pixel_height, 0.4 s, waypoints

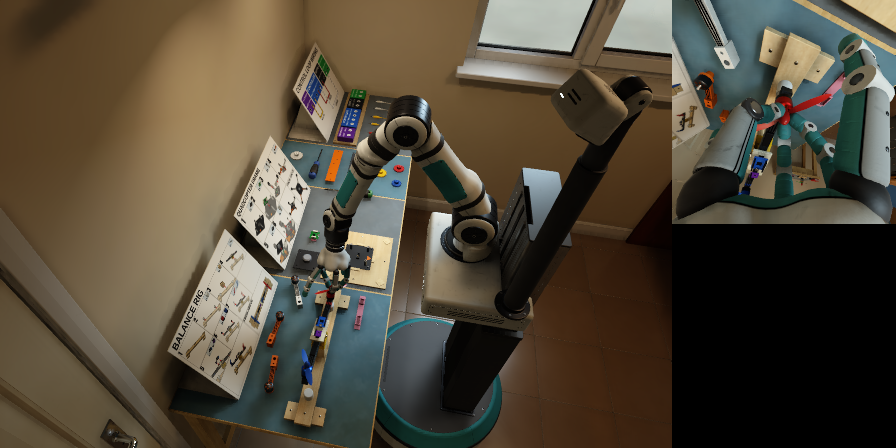R -3 1259 822, -7 94 -33, 72 -19 -67, 9, tips 0 -12 146, 89 -29 145, 8 11 146, -8 11 146, -89 -29 145. Base. Camera 1378, 1 76 65, 100 -1 0

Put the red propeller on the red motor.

R330285120500500500491t500515491i500500500m494490494r506487492l500500500
